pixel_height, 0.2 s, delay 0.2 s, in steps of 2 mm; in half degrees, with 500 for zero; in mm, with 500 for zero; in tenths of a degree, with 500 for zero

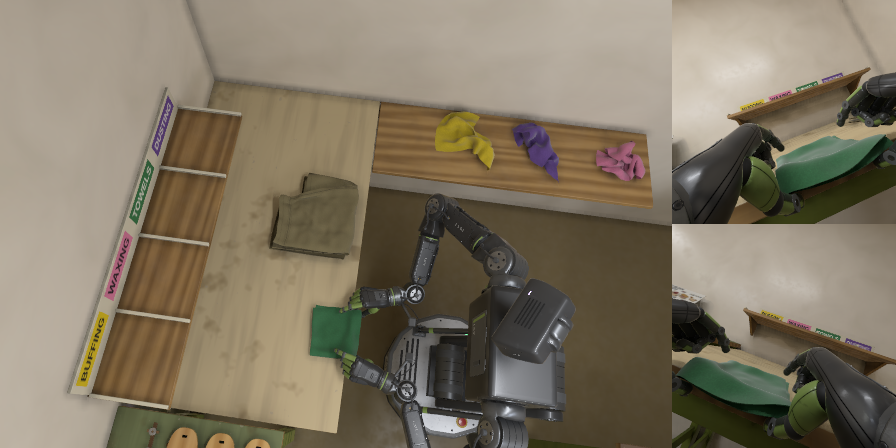R 59 1636 309, -75 58 -31, -63 -77 9, 45, tips 15 6 124, 15 88 126, 7 44 74, -10 40 66, -21 39 59. L 42 1638 179, -63 59 50, 64 76 -8, 45, tips 15 -6 124, 15 -87 125, 6 -44 74, -10 -40 66, -21 -39 60. Base. Camera 2457, 1 93 36, 100 -1 0

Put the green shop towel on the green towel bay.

R350312418500500500499t500501500i500500500m500500499r500500500l500500500 L345352417500500500499t500500500i500500500m500500500r500500500l501500500 B500500500
